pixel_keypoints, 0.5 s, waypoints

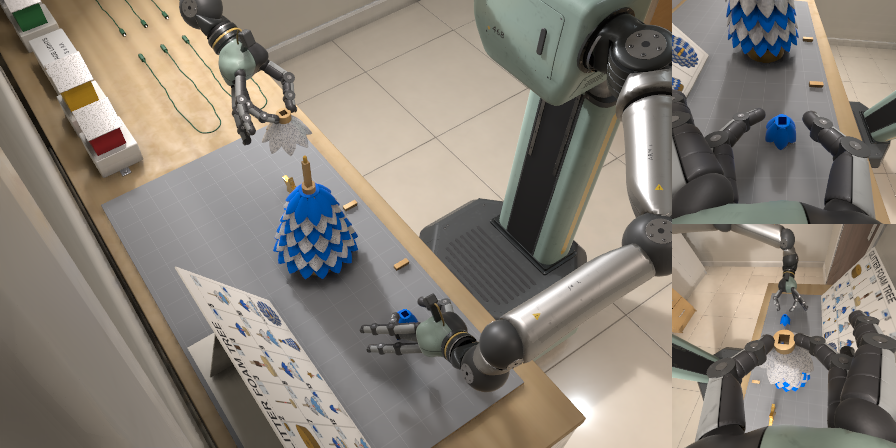R -99 -203 1202, 61 79 0, -73 56 -38, 21, tips 0 -20 144, 23 78 145, 0 19 146, -23 77 145. L 143 167 1289, -42 -28 86, 86 -44 28, 43, tips 0 31 145, 23 -102 129, 0 -30 146, -23 -103 129. Base. Camera 1236, -5 -60 -80

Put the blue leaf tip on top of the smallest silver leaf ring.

R424299510470371508459382513t500515494i500500500m500477490r500500500 L608668500t500500500i500500500m500499500r500500499 B500500500
